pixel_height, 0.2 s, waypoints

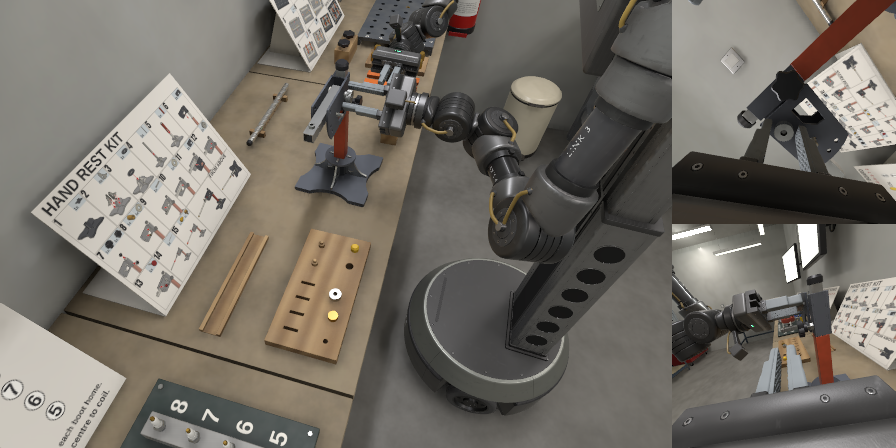R 119 545 875, -33 0 -94, -94 -1 33, 10. L 37 503 759, -94 1 33, -27 57 -77, 34. Base. Camera 771, 1 77 64, 100 -1 0

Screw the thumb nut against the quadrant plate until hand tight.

R384083226500500500501 L351096268539500487500 B500500500
